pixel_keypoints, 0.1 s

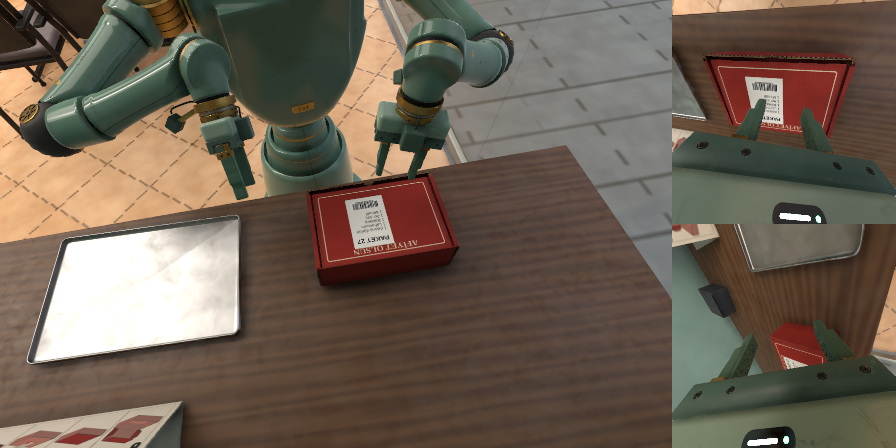R -166 -71 639, 25 89 37, -9 -36 93, 80. L 110 -99 640, -11 62 77, 99 12 5, 49. Base. Camera 1482, -5 -50 -86

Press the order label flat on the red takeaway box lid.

R384342500 L599318491595414487555400492 B500500500
